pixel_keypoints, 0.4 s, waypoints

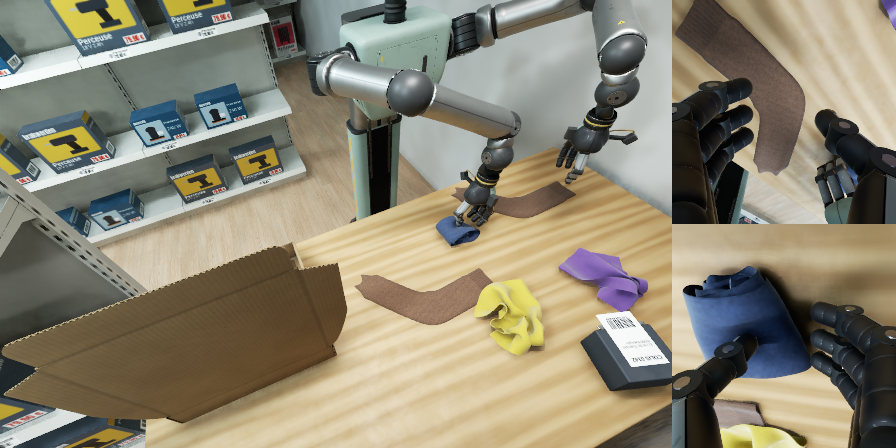R 424 -13 963, -4 72 69, 93 -23 29, 42, tips 0 -31 145, 23 29 147, 0 29 147, -23 29 147. L 674 -154 864, 12 66 74, -41 71 -56, 50, tips 0 35 145, 23 -33 147, 0 -33 146, -23 -33 147. Base. Camera 805, -12 -66 -74

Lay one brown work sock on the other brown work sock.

R631436443618486462638470449t500496500i500506500m500505500r500505500 L752365500t500500500i500500500m500500500r500500500 B500500500
